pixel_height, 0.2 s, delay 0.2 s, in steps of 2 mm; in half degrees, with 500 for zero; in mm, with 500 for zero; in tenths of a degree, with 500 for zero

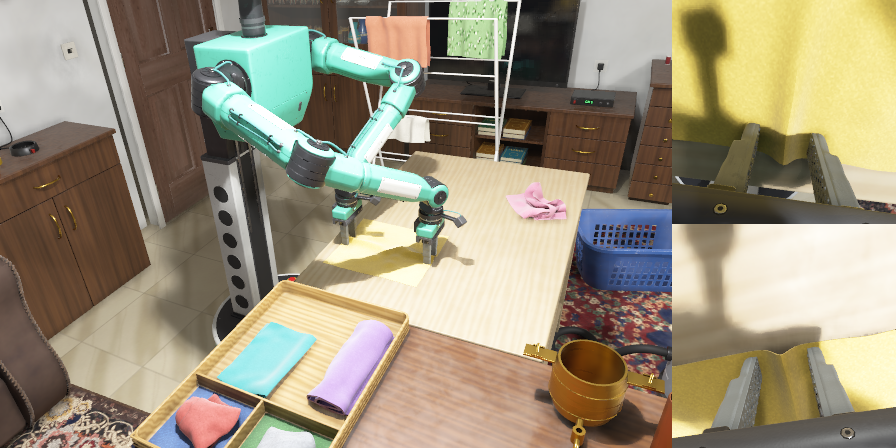R 216 875 1280, 0 100 0, -48 0 -88, 39. L -17 875 1407, 0 100 0, -48 0 -88, 40. Base. Camera 1668, -3 51 86, 100 7 0

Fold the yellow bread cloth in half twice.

R429255395500500500488 L349237395500500500494
